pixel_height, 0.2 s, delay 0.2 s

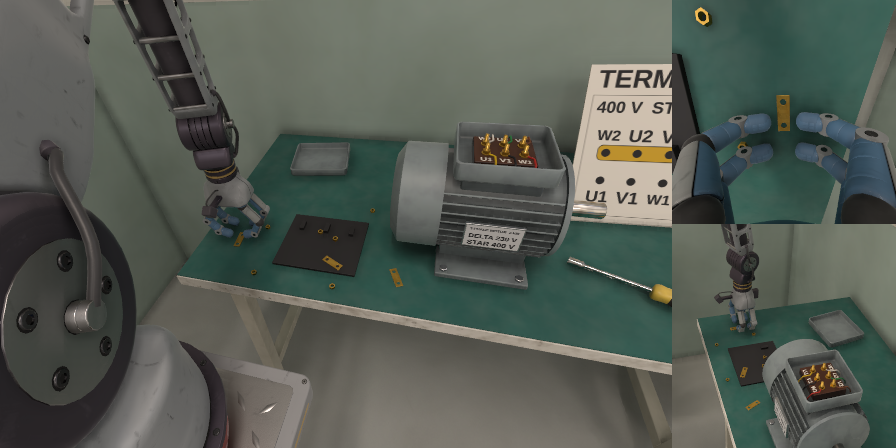R -247 527 563, 0 100 0, -99 0 16, 24, tips 18 -20 130, 18 20 131, -18 20 131, -18 -20 131. Base. Camera 535, -5 68 73, 100 7 0

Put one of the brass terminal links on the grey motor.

R242232000500500500499t500500500i500499500m500500500r500500500 B500500500
